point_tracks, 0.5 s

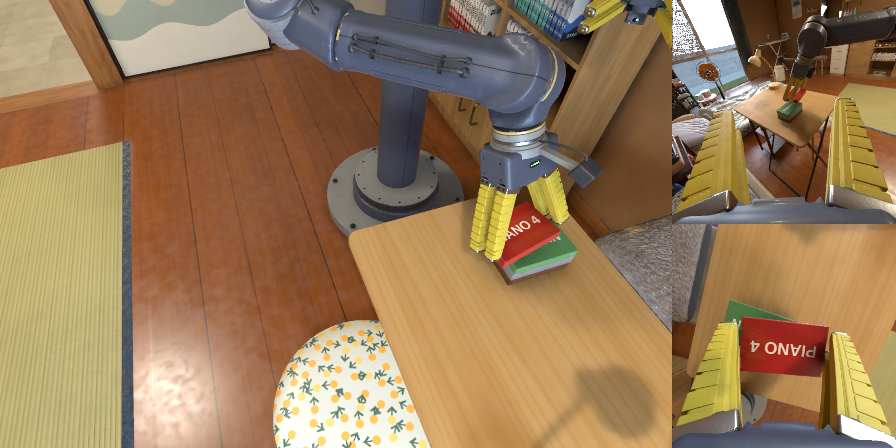R 275 17 640, 23 83 51, -87 42 -28, 103. L 483 -315 696, -52 73 -45, -85 -37 38, 110. Camera 1319, -4 -61 -79
0: (517.6, 162.6, 0.579)
1: (548.7, 217.7, 0.657)
2: (487.2, 252.5, 0.623)
10: (645.7, -6.3, 0.750)
11: (588.8, 21.9, 0.721)
12: (677.8, 37.6, 0.671)

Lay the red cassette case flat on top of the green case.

0: (545.0, 170.7, 0.601)
1: (570.1, 231.5, 0.670)
2: (506.5, 252.1, 0.652)
10: (645.8, -6.4, 0.750)
11: (588.7, 21.8, 0.721)
12: (677.8, 37.5, 0.671)
